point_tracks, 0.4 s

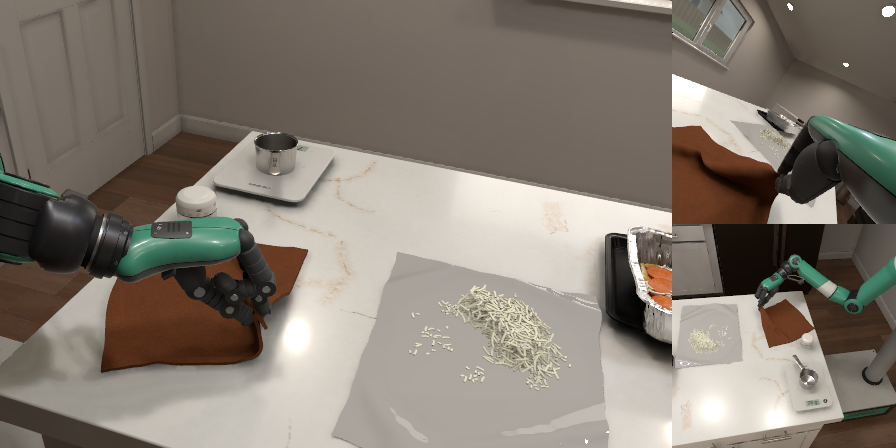R -98 96 712, 41 72 56, 89 -45 -7, 0, tips 21 48 153, 24 68 156, 9 54 86. Camera 544, 7 -84 -53
0: (194.8, 232.1, 0.645)
1: (242.9, 310.0, 0.713)
2: (258.1, 302.3, 0.711)
3: (0.021, 0.048, 0.153)
4: (0.024, 0.068, 0.156)
5: (0.009, 0.054, 0.086)

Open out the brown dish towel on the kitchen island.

0: (108.9, 244.6, 0.633)
1: (191.3, 308.2, 0.697)
2: (203.5, 297.6, 0.692)
3: (0.023, 0.063, 0.148)
4: (0.028, 0.049, 0.149)
5: (0.009, 0.054, 0.080)
